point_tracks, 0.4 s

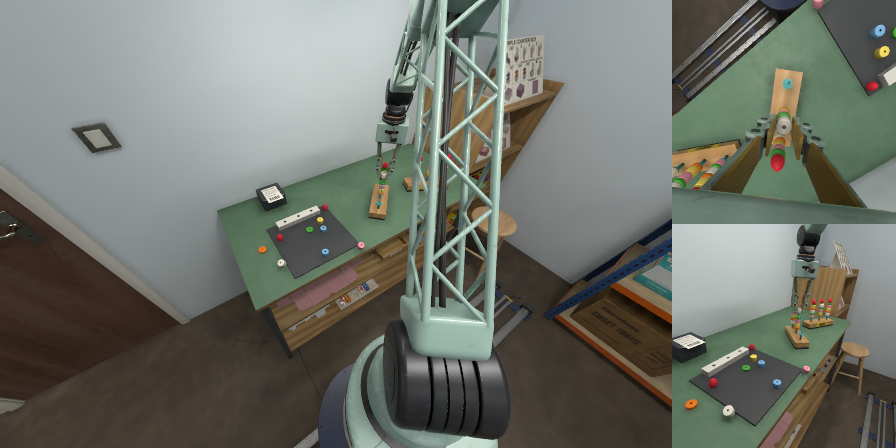R 226 -242 1051, 0 69 72, -98 -16 15, 29. Camera 785, 0 -69 -72
0: (387.4, 147.6, 0.965)
1: (388.4, 172.2, 1.048)
2: (377.9, 170.9, 1.055)

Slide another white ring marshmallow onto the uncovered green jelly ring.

0: (387.1, 149.4, 0.971)
1: (387.2, 173.5, 1.054)
2: (378.5, 172.5, 1.060)
